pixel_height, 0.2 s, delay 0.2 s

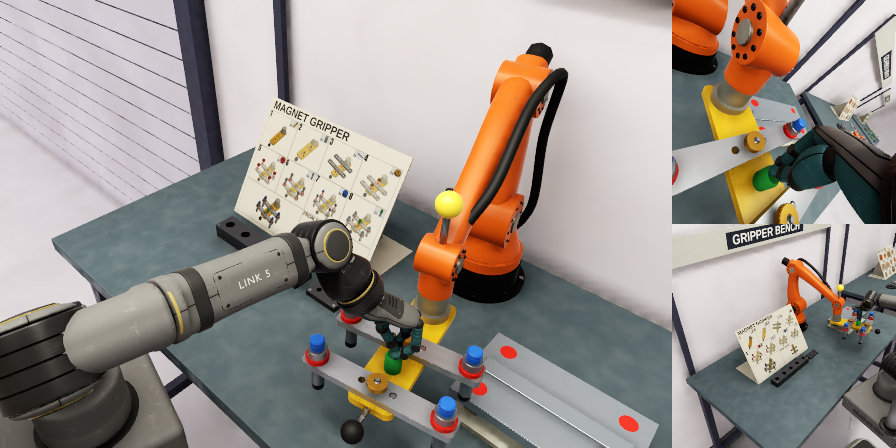R 92 598 508, 0 100 0, 99 0 -12, 0, tips 11 41 102, 18 38 104, 3 41 104. Base. Camera 782, 1 60 80, 100 -1 0

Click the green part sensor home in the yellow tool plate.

R392352174500500500501t506525484i497482489m501491495 B500500500
